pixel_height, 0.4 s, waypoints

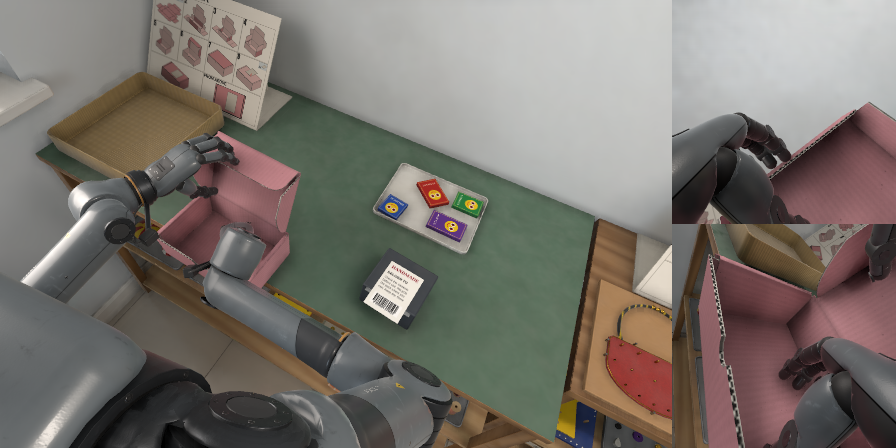R -167 755 440, -1 100 1, -26 -1 97, 76, tips 17 1 124, 28 93 125, 6 93 124, -17 94 121. L -188 581 529, 53 68 50, -49 73 -47, 63, tips 17 -7 124, 27 -84 125, 6 -89 125, -16 -87 121. Base. Camera 773, 6 81 58, 100 -7 0

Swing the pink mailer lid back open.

R237259012499499500501t500499500i500500500m500500500r500500500 L211149261488500512488t500494500i500503500m500504500r500502500 B500500500
